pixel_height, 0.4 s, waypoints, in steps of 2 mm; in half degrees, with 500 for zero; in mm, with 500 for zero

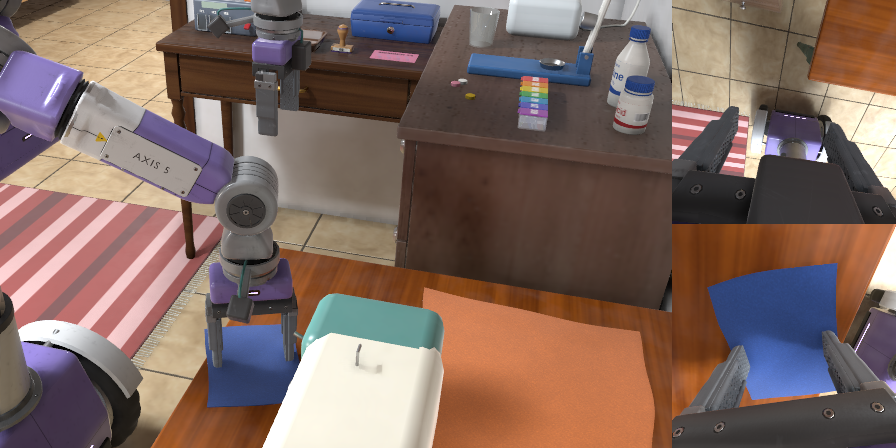R -87 609 707, 0 100 0, -99 0 -17, 78. L -74 424 1038, 0 100 0, -25 0 -97, 94. Camera 1390, 2 51 86, 100 -3 0

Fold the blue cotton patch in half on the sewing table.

R252356385500500500500 L278113483
